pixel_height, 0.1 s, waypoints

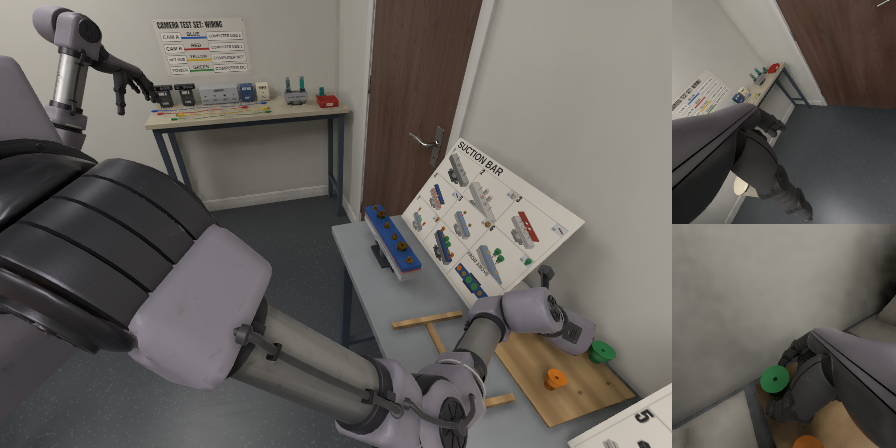R 494 589 409, 28 73 62, 86 9 -49, 32, tips 15 14 124, 23 79 125, 5 43 74, -11 40 66, -27 38 60. L -555 277 895, 0 100 0, -35 0 -94, 96, tips 15 12 123, 26 -105 124, 5 -106 125, -16 -106 122, -40 -102 103. Base. Camera 623, 0 62 79, 100 -1 0

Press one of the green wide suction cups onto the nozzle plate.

R555319032499500500499t501500500i500500500m500500500r500500499l500500499 L138104346500500500500 B500500500
